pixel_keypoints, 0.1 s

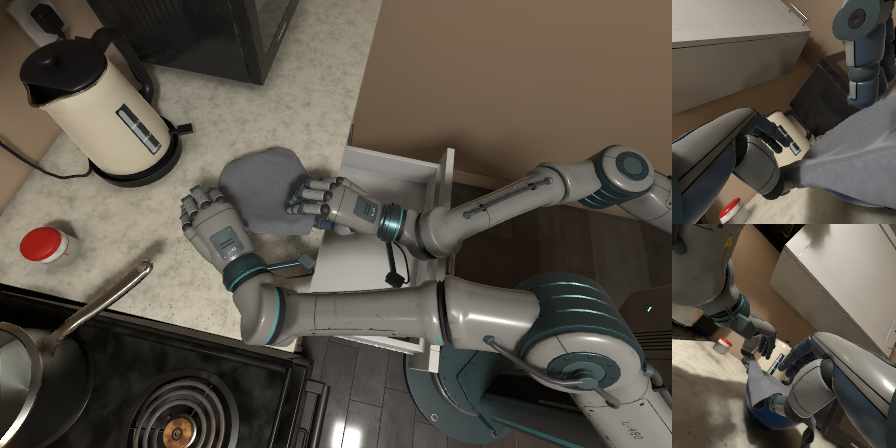R -58 -16 529, -81 2 59, -52 -47 -71, 33, tips 15 24 122, 21 71 123, 4 71 123, -13 71 119, -28 73 108. L -204 -31 525, -48 -34 81, 33 78 53, 32, tips 15 -24 121, 21 -71 123, 4 -71 123, -12 -71 119, -27 -73 108. Camera 1480, 5 -39 -92

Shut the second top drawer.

R524479498474496502454471494t500500500i500500500m500499500r500500500l500500500 L394508499t500501501i500500500m500500500r500500500l500500500
